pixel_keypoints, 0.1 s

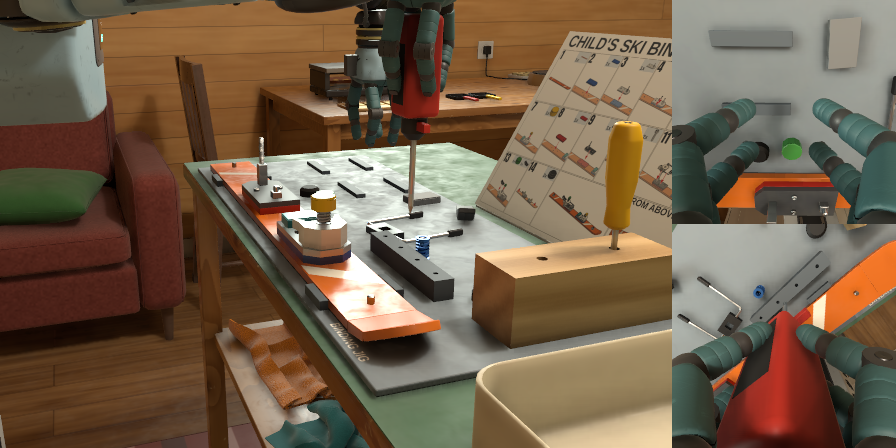R 87 -155 790, -3 94 33, -38 29 -88, 15, tips 21 -15 128, 19 16 128, -19 17 129, -19 -19 130. L 60 -143 1152, 0 95 30, 34 28 -90, 39, tips 19 28 131, 19 -28 131, -19 -28 131, -19 28 131. Base. Camera 1140, 0 -95 -30

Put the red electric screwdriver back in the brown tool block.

R650118409641289406636291420t498523488i500464476m500461474r500541473 L538248500545370498530359502t500500500i500499500m500500500r500500500 B500500500
